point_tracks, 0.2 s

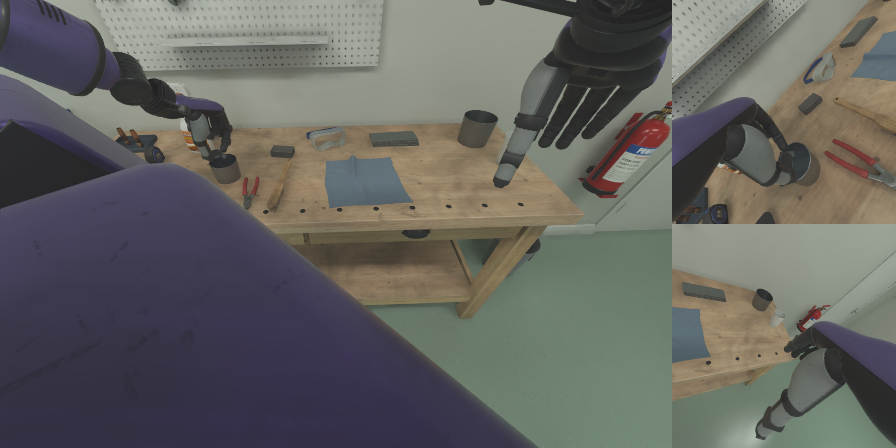R 364 -139 513, 1 69 72, 68 -53 50, 168, tips 26 -18 216, 37 182 218, 7 183 219, -22 184 213, -49 181 180. L -404 -251 927, 4 64 77, -31 74 -60, 0, tips 30 -63 196, 32 -96 198, 12 -79 111, -18 -75 98, -38 -73 89. Camera 589, -1 -69 -72
0: (558.9, 85.8, 0.427)
1: (504.5, 172.6, 0.466)
2: (536.3, 134.3, 0.561)
3: (0.026, -0.018, 0.216)
4: (0.037, 0.182, 0.218)
5: (0.007, 0.183, 0.219)
6: (-0.022, 0.184, 0.213)
7: (-0.049, 0.181, 0.180)
10: (205.9, 119.5, 0.835)
11: (218.4, 153.3, 0.921)
12: (221.7, 150.0, 0.933)
13: (0.030, -0.063, 0.196)
14: (0.032, -0.096, 0.198)
15: (0.012, -0.079, 0.111)
16: (-0.018, -0.075, 0.098)
17: (-0.038, -0.073, 0.089)

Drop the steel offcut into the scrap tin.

0: (559.2, 85.9, 0.427)
1: (504.7, 172.7, 0.466)
2: (536.5, 134.3, 0.561)
10: (206.0, 119.5, 0.835)
11: (218.4, 153.2, 0.921)
12: (221.6, 149.9, 0.933)
13: (0.031, -0.063, 0.196)
14: (0.032, -0.095, 0.198)
15: (0.012, -0.078, 0.111)
16: (-0.018, -0.076, 0.098)
17: (-0.038, -0.073, 0.090)
